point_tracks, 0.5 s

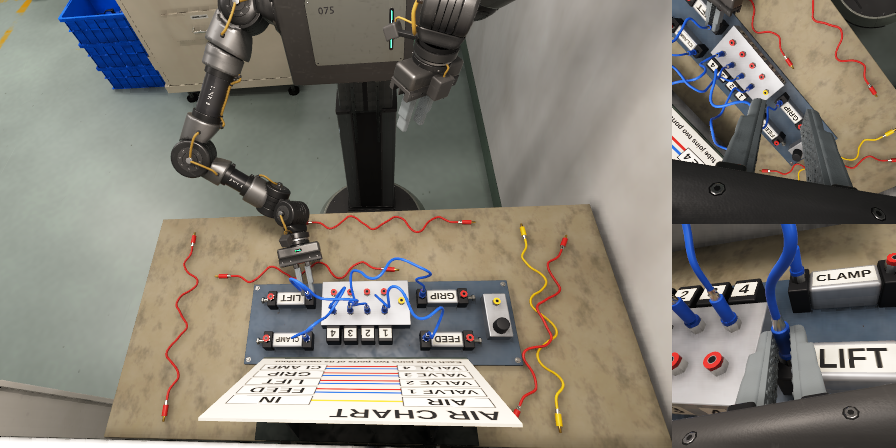R -75 175 1033, 21 97 -12, -98 21 0, 12. L 139 -192 726, -11 57 81, 83 -40 39, 30. Base. Camera 1048, -11 -49 -87
0: (297.3, 244.9, 1.047)
1: (312.3, 288.2, 1.033)
2: (300.4, 290.8, 1.033)
10: (430.3, 60.1, 0.629)
11: (420.5, 115.1, 0.736)
12: (400.1, 123.1, 0.717)
base: (0.000, 0.000, 0.000)

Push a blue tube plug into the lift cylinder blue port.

0: (297.9, 245.0, 1.048)
1: (316.8, 287.5, 1.033)
2: (297.1, 291.7, 1.033)
10: (430.5, 60.0, 0.629)
11: (420.7, 115.0, 0.736)
12: (400.3, 123.0, 0.717)
